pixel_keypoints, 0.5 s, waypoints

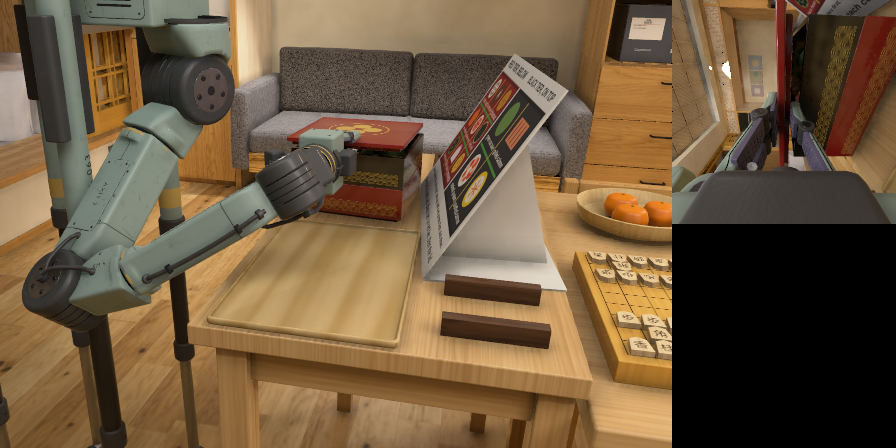R 14 -129 978, 28 -33 90, -1 94 34, 13. Base. Camera 1133, 2 -93 -37

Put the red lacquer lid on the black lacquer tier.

R485414504507377505507396501 B500500500
